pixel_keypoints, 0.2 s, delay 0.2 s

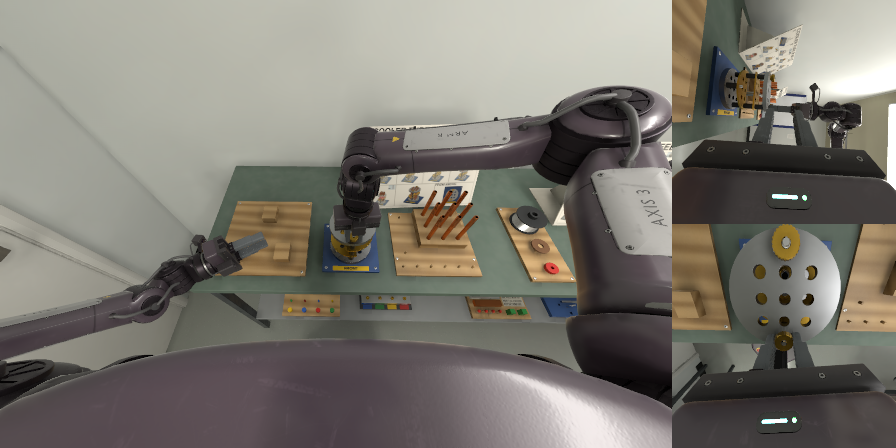R 50 35 629, 0 56 83, 100 -8 5, 24. L -197 44 586, 88 -40 27, 0 -56 -83, 28. Base. Head 0 56. Camera 1562, 0 -56 -83

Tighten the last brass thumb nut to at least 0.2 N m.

R520477501512511513521522488 L378554500422516500427530500 B500500500
